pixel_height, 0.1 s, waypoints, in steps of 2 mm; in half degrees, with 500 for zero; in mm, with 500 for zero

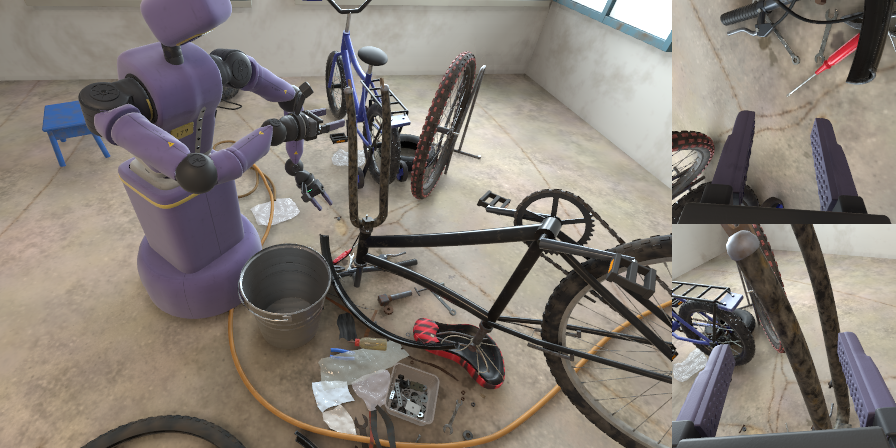R 3 470 918, 77 8 63, 63 0 -78, 68. L -12 871 1037, 59 79 -16, -80 61 3, 37. Camera 1158, 2 68 73, 100 -3 0

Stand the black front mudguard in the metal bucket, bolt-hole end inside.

R330117344499500499500 L322204138514511503497
